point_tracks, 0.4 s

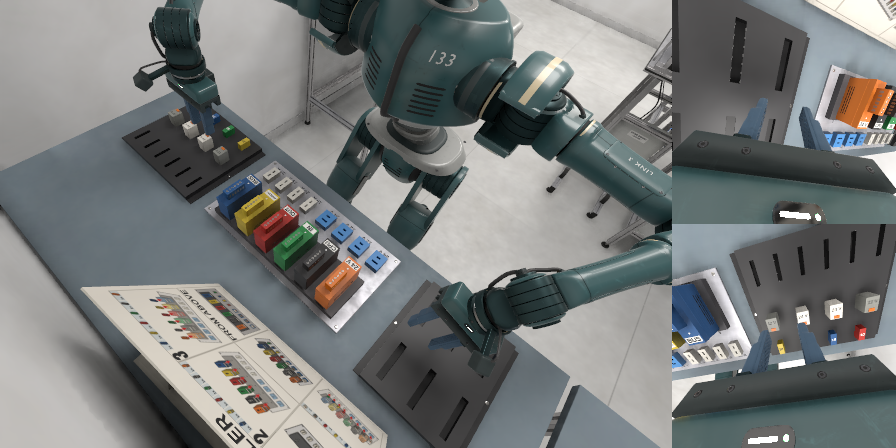R -298 -225 771, -11 54 83, -74 -60 29, 38. L 161 194 620, -52 44 73, -66 -75 -1, 46. Base. Camera 668, 11 -53 -84
0: (188.3, 73.8, 0.671)
1: (209.6, 129.1, 0.762)
2: (193.2, 115.6, 0.779)
10: (479.7, 314.5, 0.532)
11: (412.5, 317.0, 0.620)
12: (436.4, 344.5, 0.621)
base: (0.000, 0.000, 0.000)

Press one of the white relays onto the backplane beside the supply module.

0: (189.2, 86.9, 0.731)
1: (208.8, 136.5, 0.823)
2: (193.6, 123.7, 0.840)
10: (479.6, 314.8, 0.532)
11: (412.5, 317.3, 0.620)
12: (436.4, 344.8, 0.621)
